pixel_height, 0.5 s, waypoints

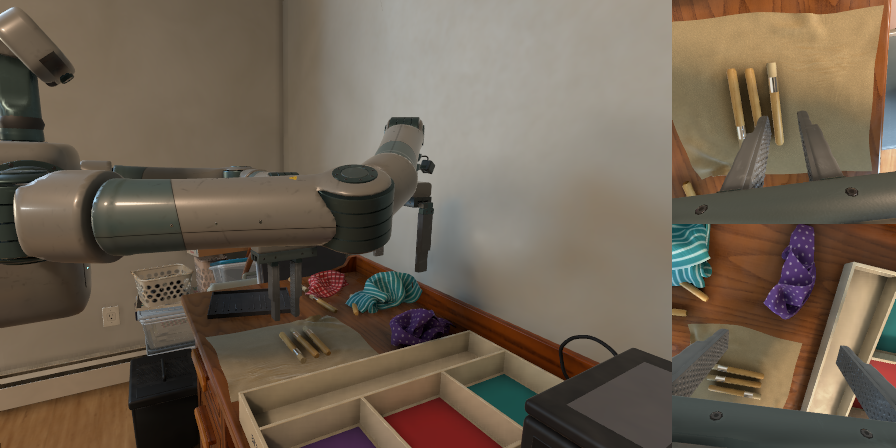R 138 221 808, 0 100 0, 52 0 -85, 128. L -101 334 773, 1 100 -1, -86 0 -51, 33. Base. Camera 423, 0 18 98, 100 -2 0

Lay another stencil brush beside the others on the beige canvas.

R397257202500500500500 L318284080501494501500
